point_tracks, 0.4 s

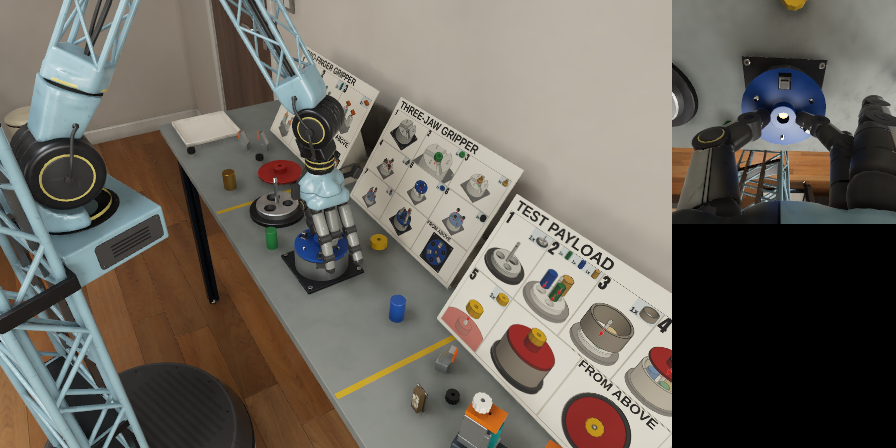R -33 26 1108, 0 79 61, 49 53 -69, 32, tips 0 -30 175, 30 108 170, 0 25 177, -30 95 177. Camera 784, 0 -79 -61
0: (319.4, 189.7, 1.035)
1: (315.0, 228.2, 1.126)
2: (326.0, 240.9, 1.090)
3: (0.000, -0.030, 0.175)
4: (0.030, 0.108, 0.170)
5: (0.000, 0.025, 0.177)
6: (-0.030, 0.095, 0.177)

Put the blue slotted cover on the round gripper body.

0: (319.1, 190.4, 1.036)
1: (312.9, 226.6, 1.133)
2: (327.5, 243.8, 1.085)
3: (0.000, -0.039, 0.176)
4: (0.030, 0.115, 0.165)
5: (0.000, 0.036, 0.178)
6: (-0.030, 0.112, 0.168)
